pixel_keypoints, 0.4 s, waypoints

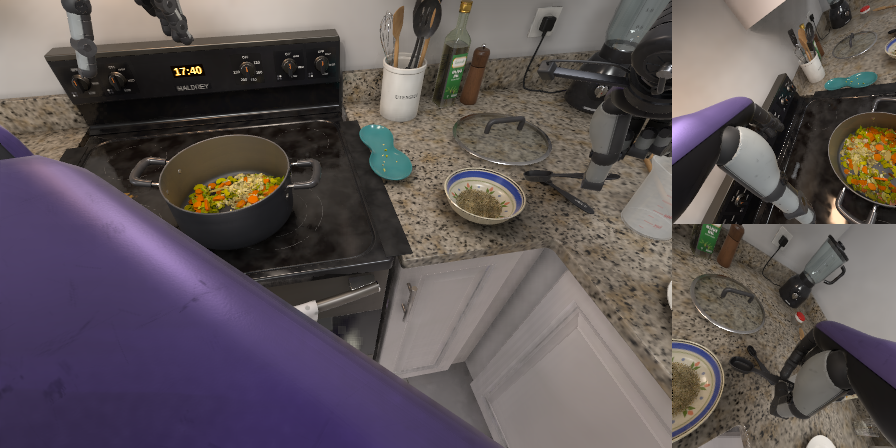R 508 -94 664, 13 72 68, 63 -59 50, 0, tips 30 63 196, 31 99 198, 11 78 113, -17 74 100, -38 72 91. L -377 -337 641, 0 68 73, -57 60 -56, 168, tips 26 19 216, 37 -182 218, 7 -183 219, -22 -184 213, -49 -181 180. Camera 547, -1 -68 -73

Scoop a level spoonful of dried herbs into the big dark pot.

R765315460752410454752401457t501506498i501495498m500501497r500502498l500501498 L271130499254259499343214499t500500500i500500500m500500500
